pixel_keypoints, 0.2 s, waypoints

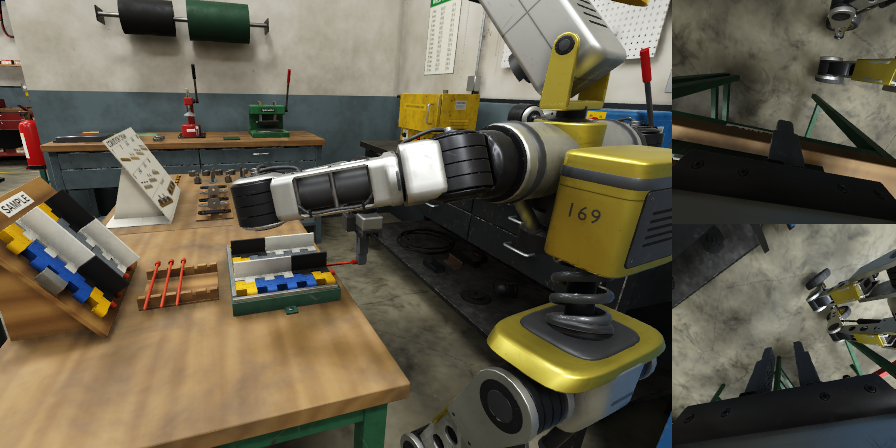R 460 -67 976, -2 94 34, 2 34 -94, 28. L 59 82 868, -2 94 34, 31 33 -89, 0. Base. Camera 412, 2 -94 -34

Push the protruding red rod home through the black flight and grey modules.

R680393499667457499676465499 L519479493519554493516549493 B500500500
